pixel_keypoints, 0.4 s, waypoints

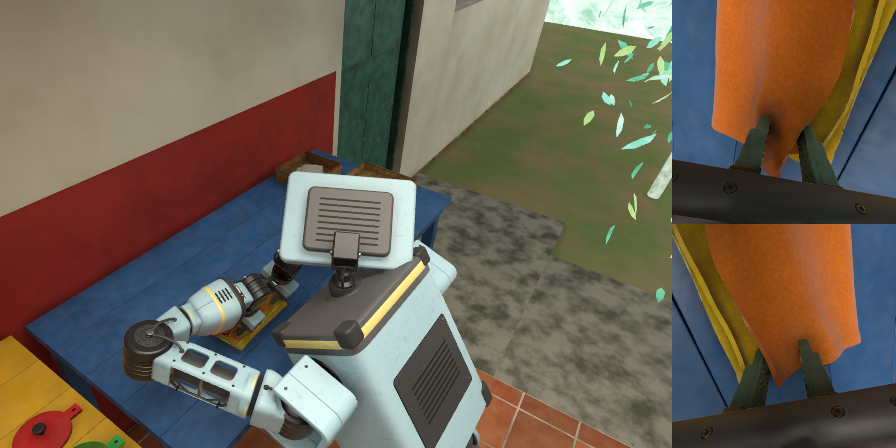R -207 225 1467, -39 59 71, -74 -65 14, 30. L -291 297 1359, -38 60 71, 75 65 -14, 30. Base. Camera 1090, 5 -81 -59

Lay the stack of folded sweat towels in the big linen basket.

R447562480445606478430587482 L412610476411654475395634478 B500500500
